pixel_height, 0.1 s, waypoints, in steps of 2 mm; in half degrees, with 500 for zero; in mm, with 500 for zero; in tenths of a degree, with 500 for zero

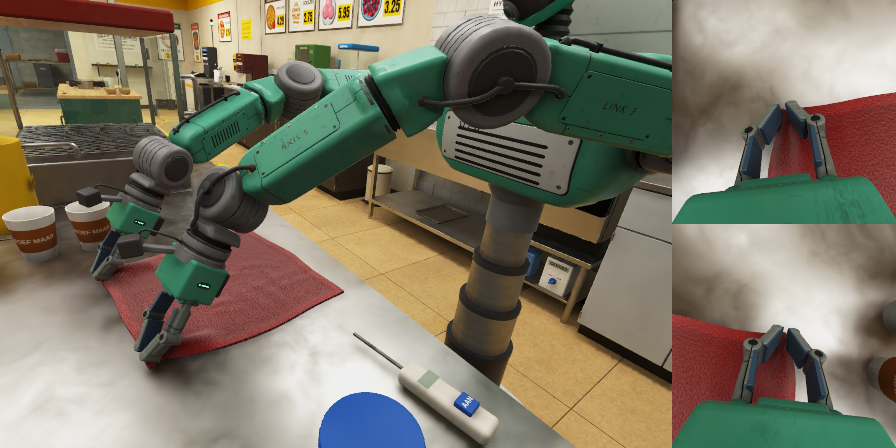R -383 346 526, -42 81 -40, -69 0 72, 6. L -219 345 353, -42 81 -41, -69 0 72, 7. Base. Camera 1248, 2 40 91, 100 -6 0

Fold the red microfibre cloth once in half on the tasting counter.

R110241476500501500494 L164308476500501500501 B500500500
